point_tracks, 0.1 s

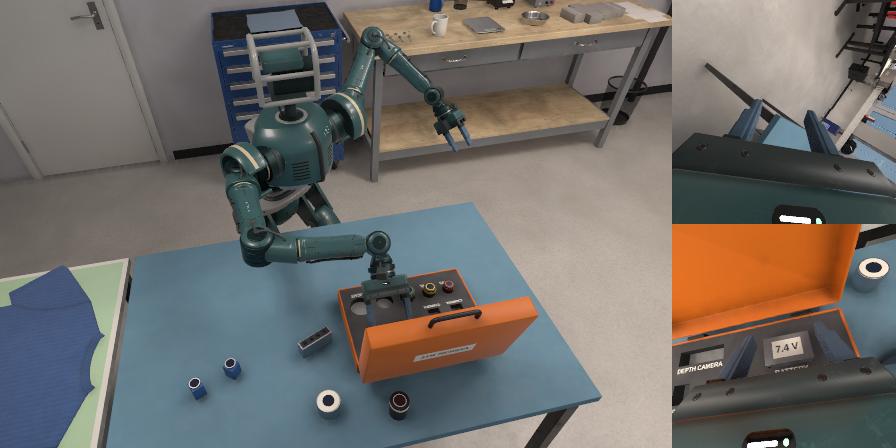R 140 254 1126, 17 98 -11, -98 15 -13, 82. L 465 -291 1659, 52 85 12, 48 -18 -86, 60. Base. Camera 1857, -3 -73 -69
0: (382.3, 277.0, 1.140)
1: (410.5, 320.8, 1.133)
2: (371.3, 328.3, 1.119)
10: (445.2, 115.7, 1.645)
11: (469.2, 140.6, 1.625)
12: (453.5, 147.7, 1.693)
base: (0.000, 0.000, 0.000)

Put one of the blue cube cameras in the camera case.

0: (382.7, 272.1, 1.127)
1: (411.1, 316.5, 1.120)
2: (371.6, 323.9, 1.106)
10: (445.2, 115.8, 1.645)
11: (469.2, 140.6, 1.624)
12: (453.5, 147.7, 1.693)
